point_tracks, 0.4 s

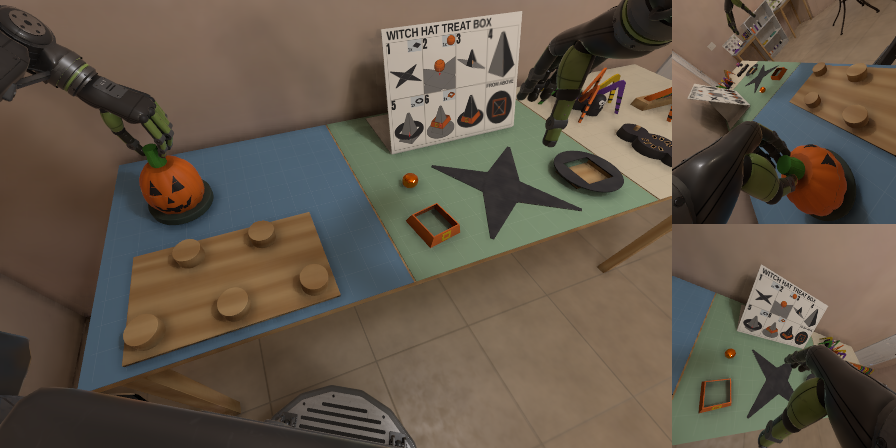R 288 -158 406, 0 62 79, 15 -78 61, 96, tips 15 -12 123, 21 106 124, 4 106 125, -13 107 122, -28 104 102. L -373 -150 577, 1 61 79, -100 0 1, 23, tips 15 -27 124, 21 -67 125, 4 -63 125, -12 -60 122, -27 -62 110. Base. Camera 517, 0 -62 -79
0: (598.7, 10.4, 0.312)
1: (550.3, 136.0, 0.370)
2: (526.8, 91.8, 0.442)
3: (0.015, -0.012, 0.123)
4: (0.021, 0.106, 0.124)
5: (0.004, 0.106, 0.125)
6: (-0.013, 0.107, 0.122)
7: (-0.028, 0.104, 0.102)
10: (113.9, 91.1, 0.483)
11: (140.2, 149.1, 0.578)
12: (161.2, 149.1, 0.577)
13: (0.015, -0.027, 0.124)
14: (0.021, -0.067, 0.125)
15: (0.004, -0.063, 0.125)
16: (-0.012, -0.060, 0.122)
17: (-0.027, -0.062, 0.110)
base: (0.000, 0.000, 0.000)

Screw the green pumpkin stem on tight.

0: (599.2, 10.3, 0.311)
1: (550.5, 136.1, 0.370)
2: (526.9, 91.8, 0.441)
10: (113.6, 91.1, 0.482)
11: (143.6, 149.1, 0.577)
12: (157.0, 149.7, 0.575)
13: (0.016, -0.032, 0.123)
14: (0.021, -0.065, 0.125)
15: (0.004, -0.062, 0.124)
